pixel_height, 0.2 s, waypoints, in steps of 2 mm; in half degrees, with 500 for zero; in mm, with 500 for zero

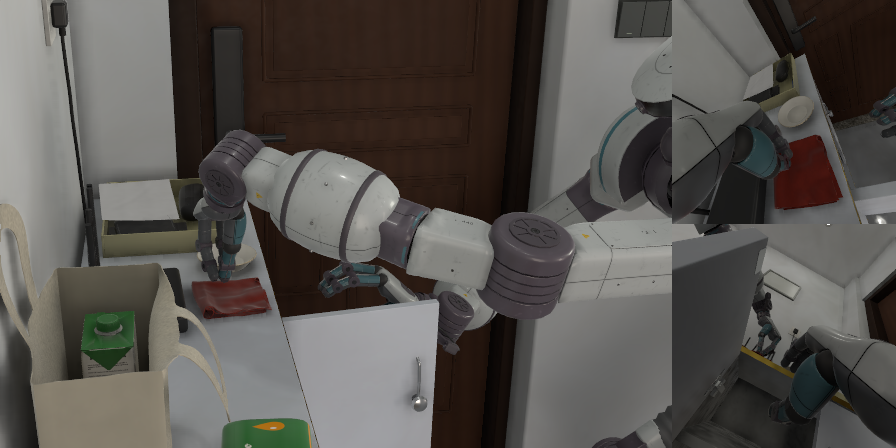R 10 800 1564, -93 21 -31, -19 -98 -7, 66, tips 21 15 153, 30 101 155, 6 101 155. L -180 666 1440, 0 100 1, 48 0 -88, 0, tips 21 -53 152, 30 -65 155, 6 -63 153. Camera 1679, 1 37 93, 100 -1 0

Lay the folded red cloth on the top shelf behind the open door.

R305290469496475510501t500500500i500500500m500500500 L223283493500500500500t500501500i500501500m500498501
